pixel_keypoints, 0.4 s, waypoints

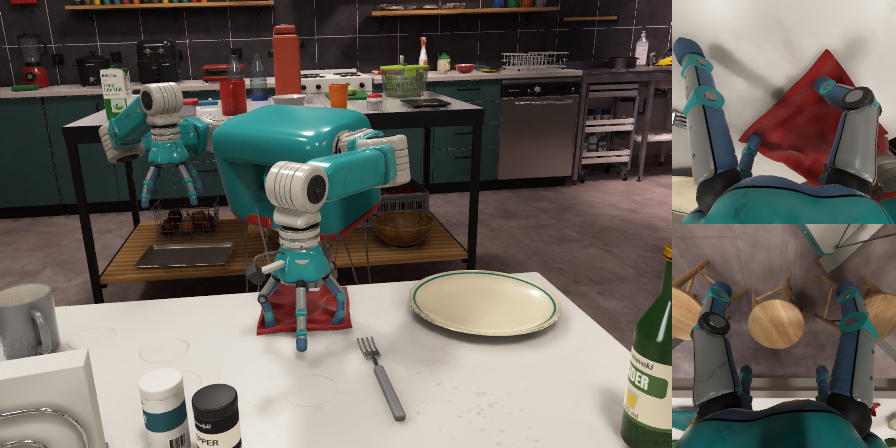R -366 -64 1285, 3 95 31, 78 17 -60, 126, tips 0 -73 123, 72 0 123, 0 72 123, -72 0 123. L -50 149 884, 3 95 31, -100 3 -2, 87, tips 0 50 123, 92 0 112, 0 -50 123, -95 0 110. Camera 426, -3 -95 -31

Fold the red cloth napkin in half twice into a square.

R331377500 L466527532439635530502630531t500499500i504500496m500501500r498500498
